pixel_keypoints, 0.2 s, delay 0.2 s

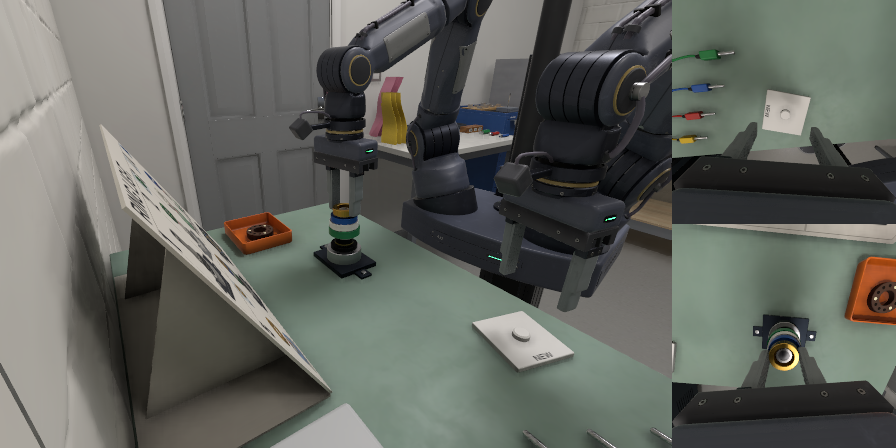R 15 -34 629, 1 92 40, -69 -28 67, 41. L 249 71 433, 1 91 41, -38 -37 85, 75. Base. Camera 1223, 0 -91 -41

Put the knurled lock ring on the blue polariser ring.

R507371499524479488492463510 L722447500 B500500500
